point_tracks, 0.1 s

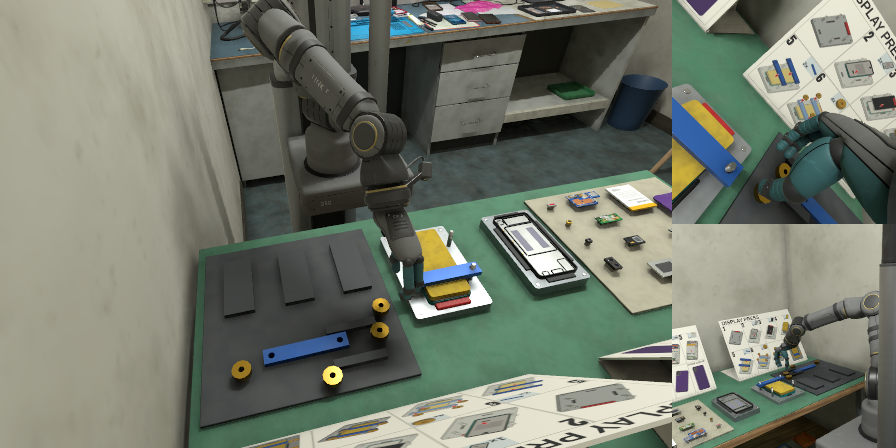R 101 84 594, 2 76 65, 24 63 -74, 38, tips 13 14 105, 18 65 105, 4 65 105. Base. Camera 1337, -4 -75 -66
0: (409.3, 217.3, 0.516)
1: (394.5, 264.3, 0.615)
2: (408.4, 292.2, 0.572)
3: (0.013, 0.014, 0.105)
4: (0.018, 0.065, 0.105)
5: (0.004, 0.065, 0.105)
base: (0.000, 0.000, 0.000)

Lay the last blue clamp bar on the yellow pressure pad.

0: (364.1, 234.9, 0.494)
1: (356.9, 280.1, 0.594)
2: (368.1, 310.7, 0.551)
5: (0.004, 0.064, 0.105)
